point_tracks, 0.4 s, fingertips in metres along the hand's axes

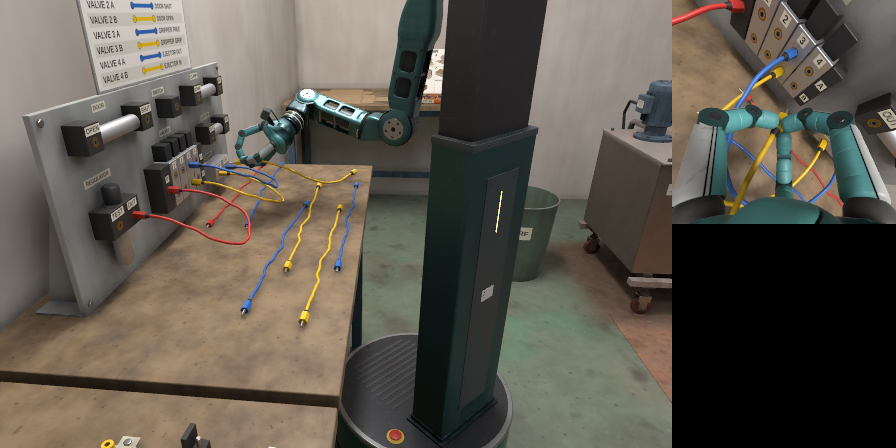R -249 -166 1191, -84 55 -1, -31 -46 83, 9, tips 0 -15 137, 5 3 137, -15 9 136. Base. Camera 1290, -2 -91 -42
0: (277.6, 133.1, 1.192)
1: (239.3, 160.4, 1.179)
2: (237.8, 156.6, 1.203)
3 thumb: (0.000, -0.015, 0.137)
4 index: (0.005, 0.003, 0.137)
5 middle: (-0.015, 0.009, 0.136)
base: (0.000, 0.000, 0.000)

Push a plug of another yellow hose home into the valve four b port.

0: (256.7, 147.0, 1.186)
1: (216.1, 171.3, 1.177)
2: (216.4, 169.3, 1.195)
3 thumb: (0.000, -0.006, 0.130)
4 index: (0.001, 0.000, 0.135)
5 middle: (-0.004, -0.001, 0.127)
